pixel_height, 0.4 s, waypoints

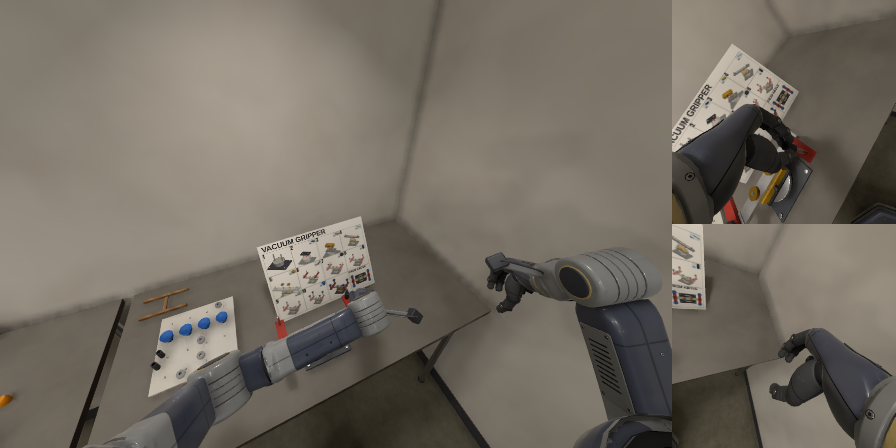R 365 436 298, 0 100 0, 33 0 94, 44, tips 15 18 124, 24 76 125, 6 76 125, -10 40 66, -22 39 59. L 91 616 351, 0 100 0, -10 0 -99, 7, tips 15 -35 124, 24 -56 125, 7 -58 125, -10 -42 56, -22 -42 51. Base. Camera 805, 0 61 79, 100 0 0

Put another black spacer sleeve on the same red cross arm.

R498295369500500500501t500500500i500500500m500501500r500500500l500500500 L367317185503500500493t500493498i499505499m499503499r499500500l501501501
